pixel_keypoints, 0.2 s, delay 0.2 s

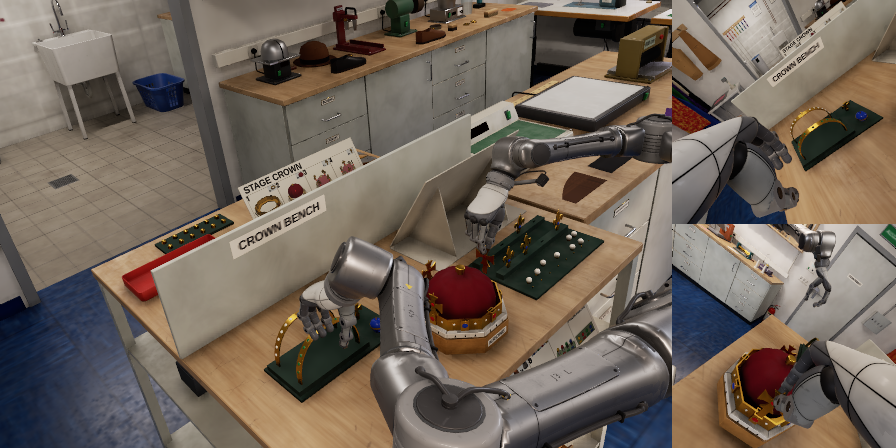R 351 57 1356, 4 90 43, -74 32 -59, 0, tips 18 46 132, 18 58 133, 7 48 68, -11 46 60. L -2 199 1044, 11 86 50, 66 31 -68, 34, tips 14 -26 134, 25 -75 135, 7 -75 135, -11 -76 131. Base. Camera 1797, -11 -86 -50

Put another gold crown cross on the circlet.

R649469505647537503642541503t502530483i507468480m500500500r500499501 L490582500509673498487651502t500500500i500499500r500501500
